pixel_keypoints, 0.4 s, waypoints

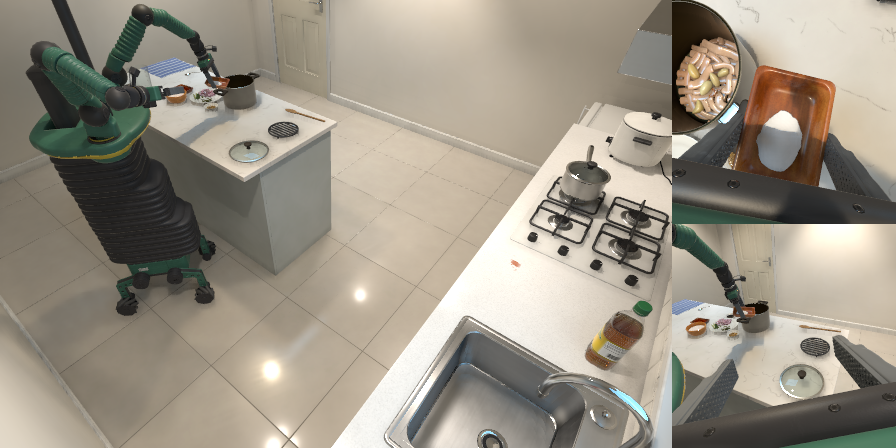R -644 -505 1493, 22 -39 89, 97 -2 -25, 110. L -701 -833 2286, 26 64 72, -9 76 -65, 88. Base. Camera 2054, 0 -74 -68

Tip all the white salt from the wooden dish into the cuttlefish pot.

R311306500317304500346299500 L375248527381281535386267526 B500500500
